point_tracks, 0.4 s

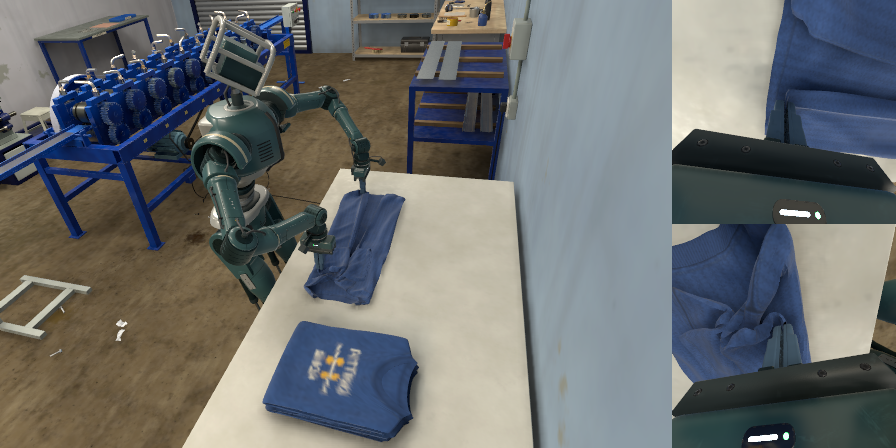R -55 142 1498, 5 81 58, -96 -12 25, 2. L 118 -147 1885, 7 82 57, -28 57 -77, 3. Base. Camera 1817, -7 -81 -58
0: (316.5, 236.5, 1.428)
1: (322.2, 264.6, 1.495)
2: (316.2, 263.7, 1.500)
10: (360.9, 164.3, 1.816)
11: (361.4, 190.4, 1.876)
12: (362.7, 187.7, 1.894)
base: (0.000, 0.000, 0.000)

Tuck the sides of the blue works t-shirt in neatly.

0: (317.1, 225.6, 1.398)
1: (320.7, 254.5, 1.467)
2: (315.1, 253.5, 1.472)
10: (359.8, 163.2, 1.815)
11: (360.4, 189.1, 1.876)
12: (361.5, 186.8, 1.891)
